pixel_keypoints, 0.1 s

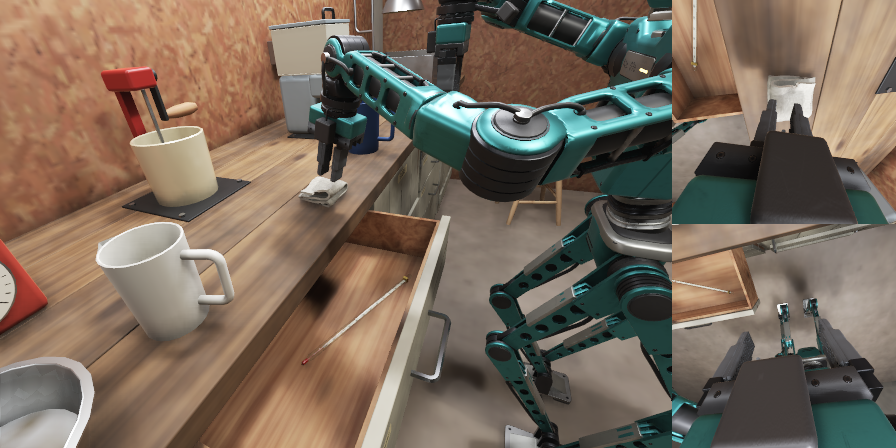R 230 -266 635, 8 85 52, 43 -50 75, 94. L -12 -107 627, -14 75 64, -81 -46 37, 22. Camera 462, -8 -85 -52

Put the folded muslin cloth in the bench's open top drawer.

R617203500 L501338505485418504502430505
